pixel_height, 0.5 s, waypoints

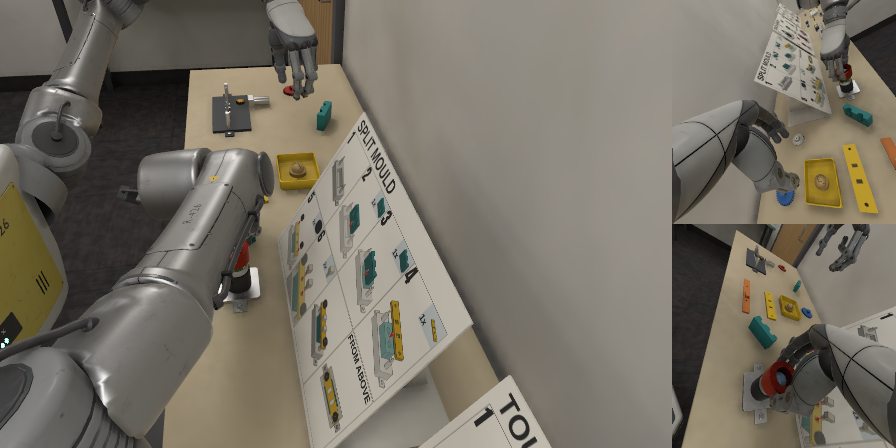R -144 531 535, 0 100 -1, 34 1 94, 45, tips 13 18 134, 27 79 135, 7 79 135, -12 47 60. L -73 401 863, 0 100 0, -58 0 82, 58, tips 13 -14 134, 25 -88 135, 7 -88 135, -11 -44 71. Camera 625, 3 66 75, 100 -4 0

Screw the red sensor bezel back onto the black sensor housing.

R232244100500500500485t496522495i498488498m499490497r500499500 L290083224500500500501t500500500i500500500m500500500r500500500
